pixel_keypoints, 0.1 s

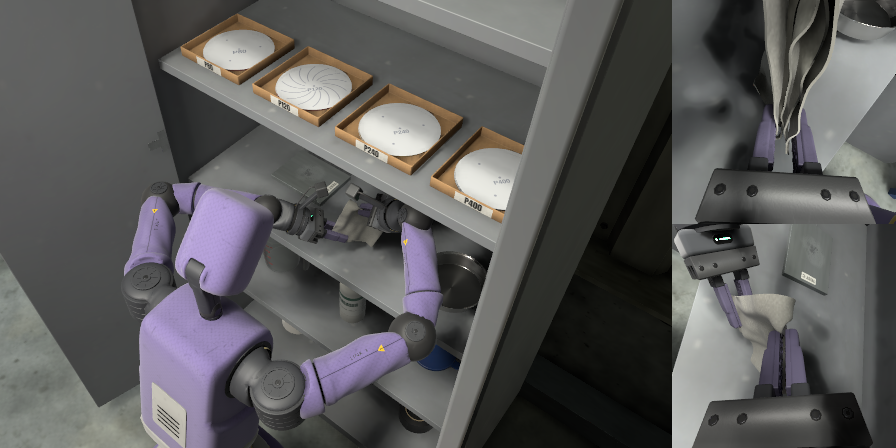R 61 -29 1322, -48 -10 87, 32 -94 7, 3. L 13 22 1392, 89 28 35, 2 75 -66, 13. Camera 1110, 0 -66 -75

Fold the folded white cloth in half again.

R560486500526488500530468500 L455491498505525497505505500
